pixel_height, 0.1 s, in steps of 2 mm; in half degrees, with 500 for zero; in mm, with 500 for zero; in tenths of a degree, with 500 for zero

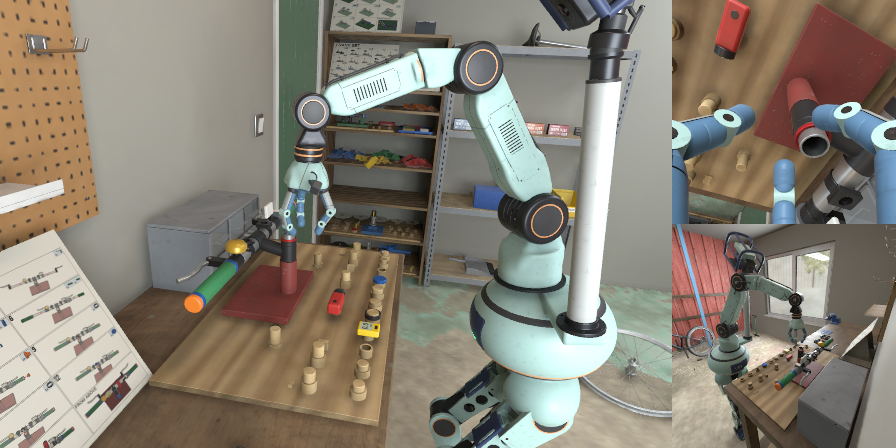R -56 328 894, -3 100 1, -97 -3 25, 49, tips 0 -33 146, 28 16 146, -28 17 146. Base. Camera 1410, 2 34 94, 100 -5 0

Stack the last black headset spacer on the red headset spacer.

R323237533499512499501t500500500i500500500m500500500 B500500500
